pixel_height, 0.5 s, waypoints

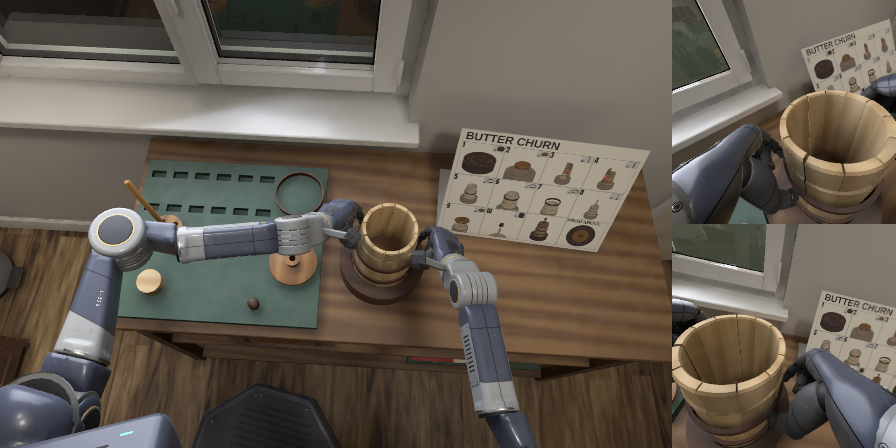R 184 1013 358, -39 91 13, 31 0 95, 29, tips 15 16 124, 15 77 125, 6 44 74, -10 40 66, -21 39 60. L 50 1015 403, 39 91 -13, -30 0 -95, 30, tips 11 -16 125, 14 -78 125, 7 -44 72, -10 -41 63, -21 -40 57. Base. Camera 1195, 0 92 39, 100 0 0

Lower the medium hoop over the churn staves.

R413253164500499501485t504504500i501497500m500500500r499500500l501500500 L358235164500501499496t504498500i502502500m500500500r500500500l500500500 B500500500
